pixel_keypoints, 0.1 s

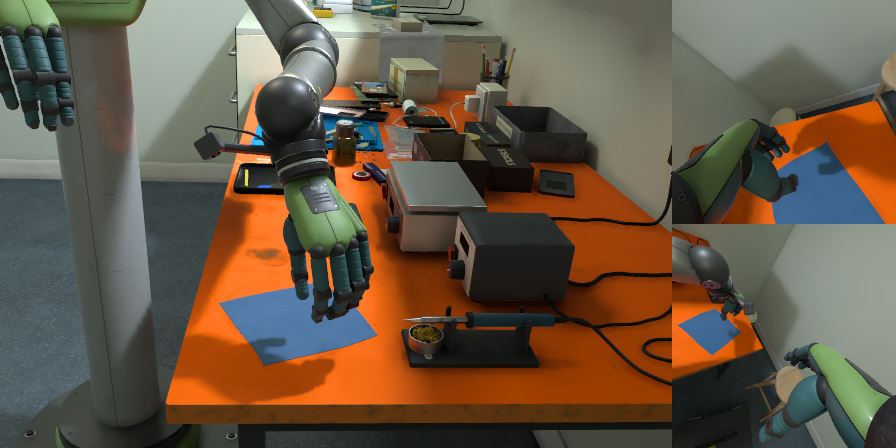R -317 -132 706, -4 91 41, 59 35 -73, 96, tips 15 -12 123, 21 106 124, 4 106 125, -13 107 122, -28 104 102. L -27 87 739, -4 90 43, -48 -39 78, 34, tips 15 -22 124, 21 -71 125, 4 -71 125, -12 -72 122, -28 -74 109. Camera 1192, 4 -91 -41

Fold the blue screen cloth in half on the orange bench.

R194147500 L479471501464596503488633499t500500500i500499500m500500500r500500500l500500500
